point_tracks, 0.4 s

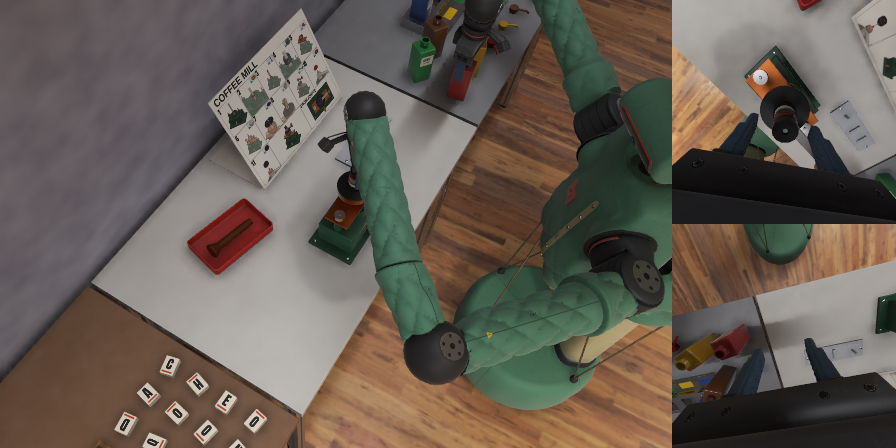R 336 -409 1562, -5 51 86, -51 73 -46, 56. L 50 -125 1403, -4 51 86, -11 -86 50, 70. Camera 1384, 4 -51 -86
0: (473.7, 32.1, 1.459)
1: (468.3, 59.2, 1.580)
2: (456.5, 76.8, 1.545)
10: (360.4, 138.3, 1.300)
11: (353.8, 154.9, 1.425)
12: (358.8, 185.8, 1.381)

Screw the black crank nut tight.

0: (473.6, 32.0, 1.460)
1: (468.2, 59.1, 1.580)
2: (456.4, 76.7, 1.545)
10: (360.6, 135.0, 1.292)
11: (354.0, 152.1, 1.418)
12: (359.0, 183.0, 1.373)
